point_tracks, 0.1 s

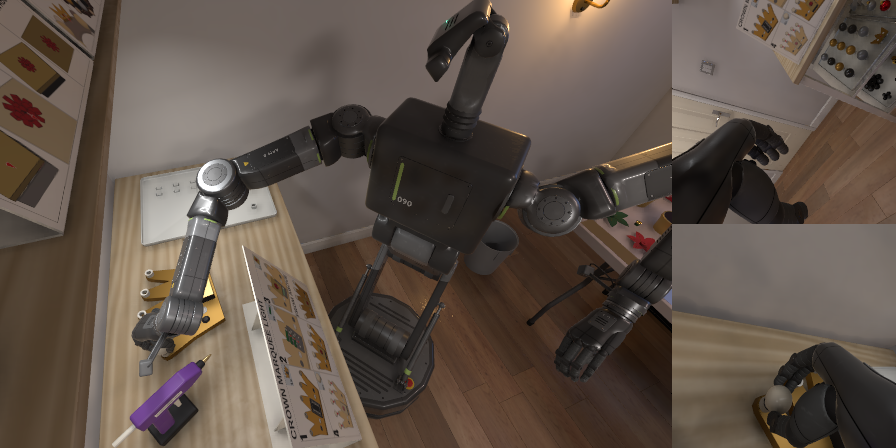R -425 299 823, -5 66 75, -97 -22 13, 27, tips 14 26 124, 24 68 125, 7 68 125, -10 43 56, -22 42 51. L 527 306 745, 0 92 38, 93 -14 33, 60, tips 15 -9 124, 21 -84 125, 4 -84 125, -12 -85 122, -27 -84 111. Base. Camera 896, 5 -65 -75
0: (141.9, 324.4, 0.733)
1: (169.1, 348.3, 0.820)
2: (151.7, 343.1, 0.826)
3: (0.014, 0.026, 0.124)
4: (0.024, 0.068, 0.125)
5: (0.007, 0.068, 0.125)
6: (-0.010, 0.043, 0.056)
7: (-0.022, 0.042, 0.051)
10: (590.2, 317.5, 0.699)
11: (586.7, 357.1, 0.758)
12: (561.3, 367.0, 0.731)
13: (0.015, -0.009, 0.124)
14: (0.021, -0.084, 0.125)
15: (0.004, -0.084, 0.125)
16: (-0.012, -0.085, 0.122)
17: (-0.027, -0.084, 0.111)
base: (0.000, 0.000, 0.000)

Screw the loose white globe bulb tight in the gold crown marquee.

0: (142.0, 323.7, 0.732)
1: (166.5, 346.9, 0.821)
2: (154.6, 343.2, 0.825)
3: (0.016, 0.030, 0.123)
4: (0.024, 0.065, 0.124)
5: (0.006, 0.065, 0.124)
7: (-0.022, 0.042, 0.050)
10: (590.3, 317.4, 0.699)
11: (586.7, 357.0, 0.758)
12: (561.4, 366.9, 0.732)
14: (0.021, -0.084, 0.126)
16: (-0.012, -0.086, 0.122)
17: (-0.028, -0.087, 0.109)
